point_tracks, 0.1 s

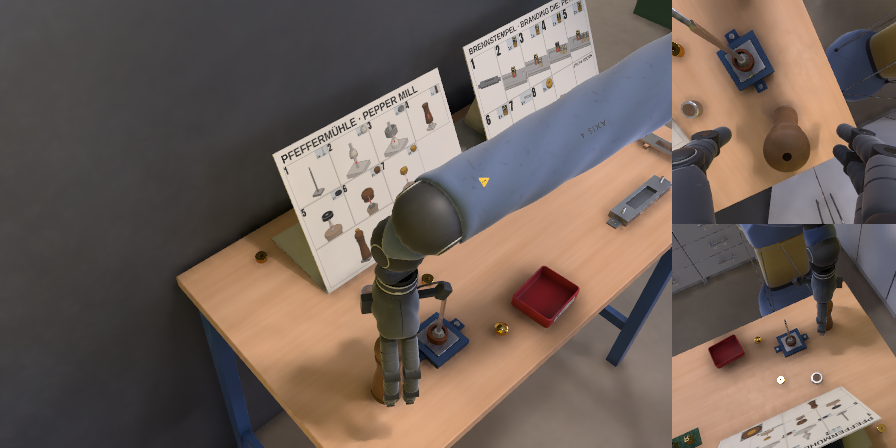R 87 206 1054, 1 69 73, 14 72 -68, 137, tips 0 -81 177, 15 78 178, -15 78 178. Base. Camera 1034, -1 -68 -73
0: (392.9, 306.3, 0.966)
1: (380.1, 311.0, 1.107)
2: (398.9, 393.8, 1.000)
3: (0.000, -0.081, 0.177)
4: (0.015, 0.078, 0.178)
5: (-0.015, 0.078, 0.178)
base: (0.000, 0.000, 0.000)

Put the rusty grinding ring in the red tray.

0: (397.5, 286.4, 0.938)
1: (383.5, 298.6, 1.072)
2: (401.0, 372.8, 0.976)
3: (0.000, -0.073, 0.177)
4: (0.015, 0.066, 0.178)
5: (-0.015, 0.067, 0.178)
